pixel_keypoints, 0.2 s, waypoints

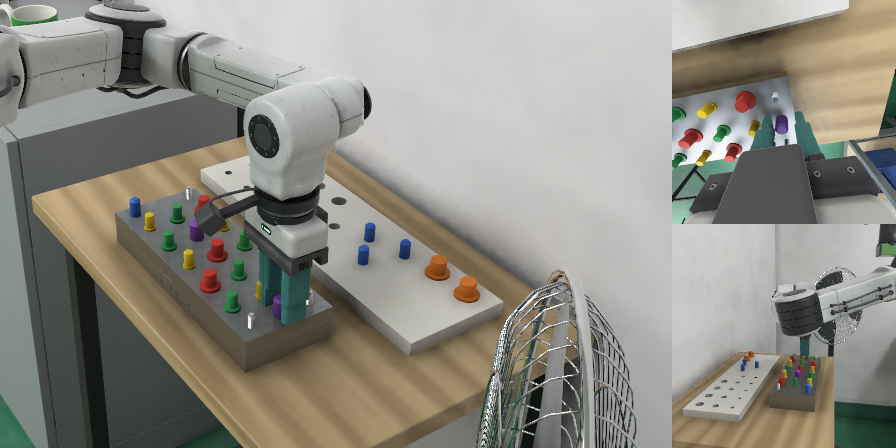R -60 89 1152, -5 85 53, 59 46 -67, 31. Base. Camera 1560, 5 -84 -54

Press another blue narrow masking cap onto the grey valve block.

R450480499435597499459631499 B500500500
